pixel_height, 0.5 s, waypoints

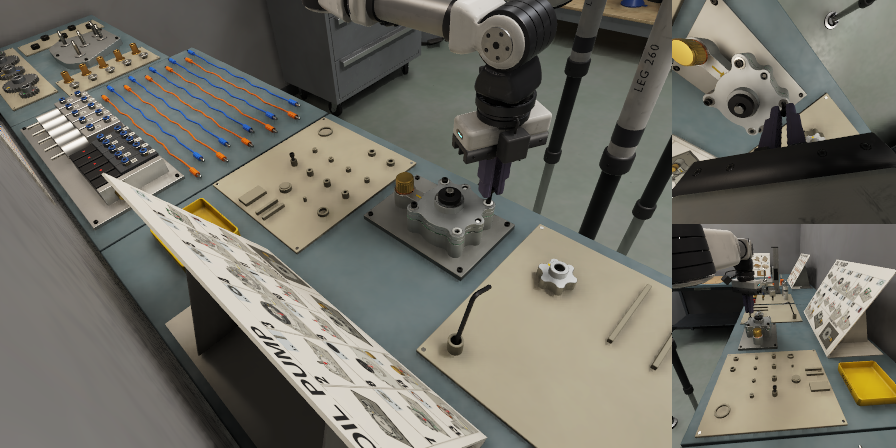R 173 441 486, 1 100 0, 98 -1 21, 9. Base. Camera 527, -9 71 70, 99 13 0

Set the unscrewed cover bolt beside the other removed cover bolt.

R491181095500500500497
